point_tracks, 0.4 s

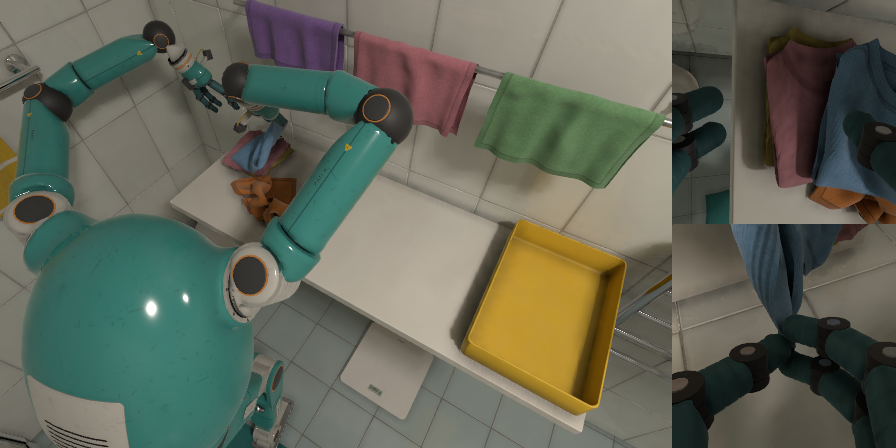R -158 -270 958, 9 -1 100, -81 -59 7, 0, tips 0 -5 143, 12 8 145, -12 4 144. L -321 -343 1101, 45 47 76, 79 18 -58, 70, tips 0 44 146, 12 -43 147, -12 -43 147. Base. Camera 1667, -2 -61 -79
0: (258.0, 100.6, 0.839)
1: (275.3, 117.7, 0.957)
2: (269.0, 113.2, 0.959)
3: (0.000, -0.005, 0.143)
4: (0.012, 0.008, 0.145)
5: (-0.012, 0.004, 0.144)
10: (193.1, 72.3, 1.010)
11: (233.6, 104.0, 1.075)
12: (214.3, 104.1, 1.127)
13: (0.000, 0.044, 0.146)
14: (0.012, -0.043, 0.147)
15: (-0.012, -0.043, 0.147)
base: (0.000, 0.000, 0.000)

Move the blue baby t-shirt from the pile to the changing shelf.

0: (247.5, 90.0, 0.802)
1: (268.0, 106.8, 0.920)
2: (261.4, 102.1, 0.921)
3: (0.000, 0.004, 0.138)
4: (0.012, -0.002, 0.141)
5: (-0.012, -0.002, 0.141)
10: (193.2, 72.5, 1.010)
11: (233.8, 104.3, 1.075)
12: (214.4, 104.3, 1.128)
